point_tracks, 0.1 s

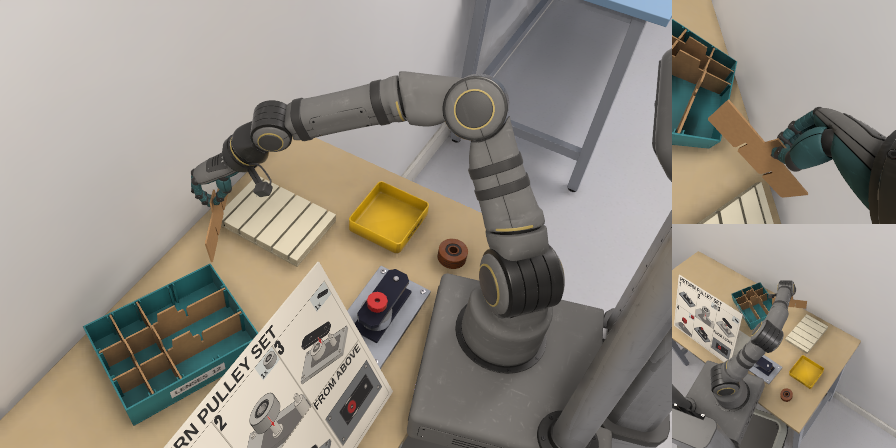R -214 -42 1251, -5 56 83, -100 -6 -2, 0, tips 14 36 103, 18 46 104, 6 46 104. Base. Camera 1981, 1 -64 -77
0: (206.4, 155.6, 1.152)
1: (218.8, 199.4, 1.251)
2: (207.4, 198.8, 1.251)
3: (0.014, 0.036, 0.103)
4: (0.018, 0.046, 0.104)
5: (0.006, 0.046, 0.104)
base: (0.000, 0.000, 0.000)

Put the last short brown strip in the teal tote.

0: (201.9, 171.7, 1.129)
1: (213.1, 215.0, 1.228)
2: (201.3, 215.5, 1.226)
3: (0.017, 0.060, 0.089)
4: (0.016, 0.030, 0.095)
5: (0.005, 0.036, 0.099)
